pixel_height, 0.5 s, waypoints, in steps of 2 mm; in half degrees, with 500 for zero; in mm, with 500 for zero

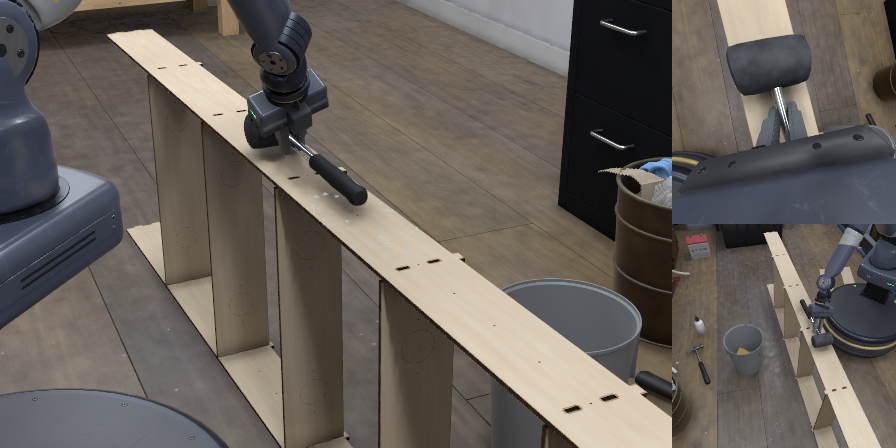R -76 547 1522, 2 84 54, 86 -29 42, 14. Camera 1078, -1 41 91, 100 1 0

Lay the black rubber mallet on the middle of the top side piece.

R292148261500500500486
